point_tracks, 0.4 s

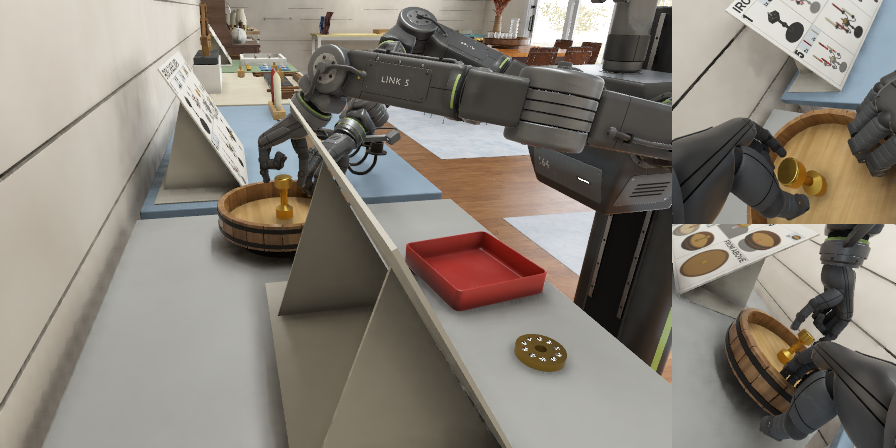R -22 -59 900, -22 96 14, -58 -2 -81, 44, tips 12 11 105, 18 68 106, 3 68 105, -10 68 102, -23 70 92. L -88 -76 800, -1 91 41, 96 13 -26, 31, tips 13 -9 104, 13 -70 105, 5 -36 62, -8 -34 56, -18 -33 50. Base. Camera 366, 1 -91 -41
0: (337.8, 128.0, 0.884)
1: (333.4, 192.7, 0.926)
2: (312.8, 190.2, 0.874)
3: (0.012, 0.011, 0.105)
4: (0.018, 0.068, 0.106)
5: (0.003, 0.068, 0.105)
6: (-0.010, 0.068, 0.102)
7: (-0.023, 0.070, 0.092)
10: (279.8, 104.4, 0.751)
11: (296.7, 179.0, 0.794)
12: (268.0, 175.8, 0.807)
13: (0.013, -0.009, 0.104)
14: (0.013, -0.070, 0.105)
15: (0.005, -0.036, 0.062)
16: (-0.008, -0.034, 0.056)
17: (-0.018, -0.033, 0.050)
base: (0.000, 0.000, 0.000)

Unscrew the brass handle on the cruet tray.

0: (338.4, 128.0, 0.884)
1: (333.5, 192.6, 0.925)
2: (314.0, 190.3, 0.876)
3: (0.012, 0.013, 0.105)
4: (0.018, 0.065, 0.106)
5: (0.003, 0.065, 0.105)
6: (-0.010, 0.065, 0.102)
7: (-0.023, 0.068, 0.092)
10: (279.9, 104.9, 0.752)
11: (296.7, 179.4, 0.794)
12: (268.2, 176.3, 0.807)
15: (0.006, -0.036, 0.063)
17: (-0.018, -0.033, 0.049)
